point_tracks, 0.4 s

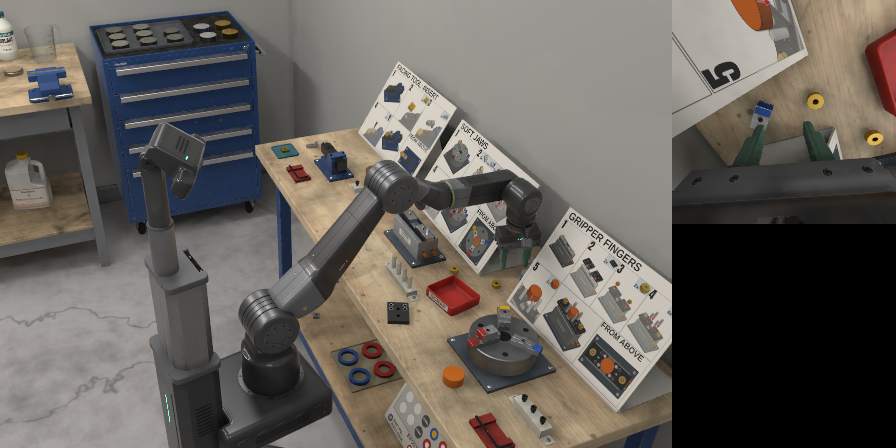R 483 106 2009, 5 77 64, -99 10 -5, 50. Base. Camera 2168, 1 -83 -56
0: (517.9, 228.1, 1.933)
1: (525.6, 260.7, 2.011)
2: (500.3, 263.3, 2.008)
base: (0.000, 0.000, 0.000)

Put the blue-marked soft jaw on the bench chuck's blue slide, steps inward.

0: (527.6, 232.6, 1.951)
1: (535.7, 265.6, 2.026)
2: (510.0, 266.6, 2.028)
